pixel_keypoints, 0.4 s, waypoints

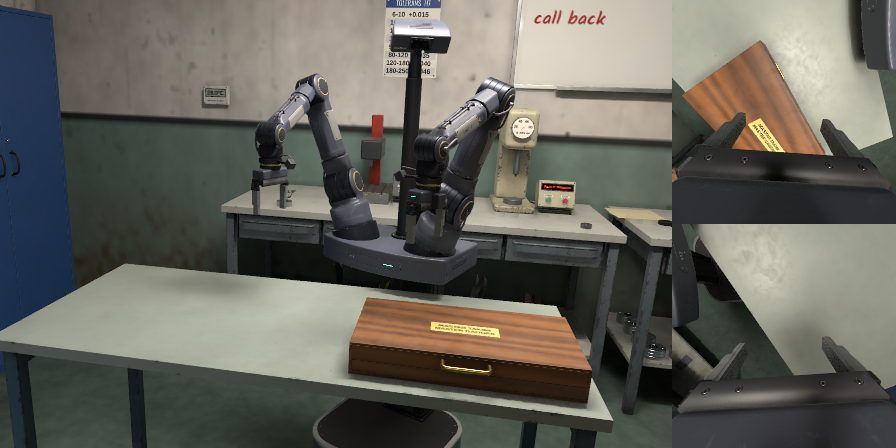R -201 -50 1706, -3 97 24, -59 18 -79, 108. L 228 28 1436, -4 97 23, 71 -14 69, 108. Base. Camera 636, 3 -97 -24

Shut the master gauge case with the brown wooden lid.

R434416500447469500419479500 L580431546587490548565503542 B500500500
